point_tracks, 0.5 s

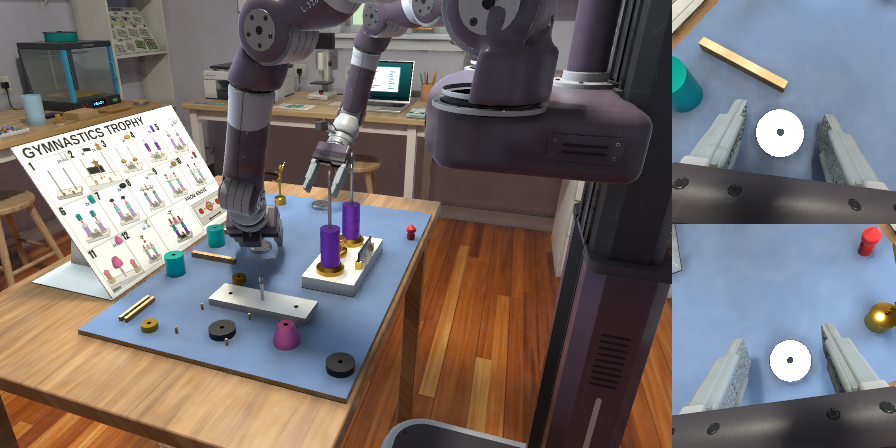R -38 -88 1224, -35 90 -27, -87 -21 46, 68. L -158 31 1019, 0 36 93, 100 0 0, 68. Base. Camera 471, 0 -92 -40
0: (336.6, 147.4, 1.256)
1: (335.0, 191.2, 1.204)
2: (305.1, 185.1, 1.244)
10: (250.7, 216.2, 0.907)
11: (280.8, 237.7, 1.019)
12: (239.1, 237.7, 1.019)
base: (0.000, 0.000, 0.000)

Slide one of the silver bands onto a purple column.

10: (251.2, 218.6, 0.909)
11: (271.6, 239.8, 1.021)
12: (248.9, 239.8, 1.021)
base: (0.000, 0.000, 0.001)
